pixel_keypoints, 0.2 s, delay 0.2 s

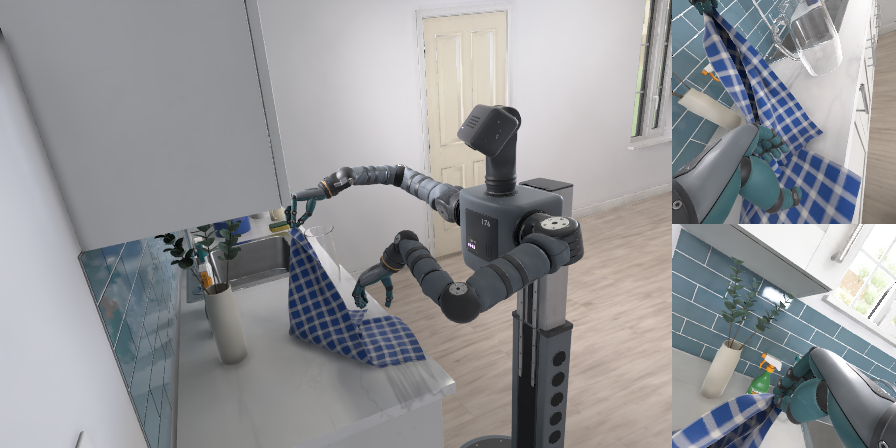R -128 1 1208, -35 94 2, -91 -33 -26, 0, tips 13 37 123, 21 47 124, 3 49 126, -13 47 122, -28 49 109. L 115 222 1135, 12 94 32, 91 2 -41, 52, tips 15 -13 125, 21 -80 125, 4 -80 126, -12 -81 122, -28 -83 109. Camera 673, -13 -94 -32

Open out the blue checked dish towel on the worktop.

R470451507t506533484i497481490m502488493r500500500l500500500 L519554555536610554510606554t500500500i500500500m500500500r500500500l500500500
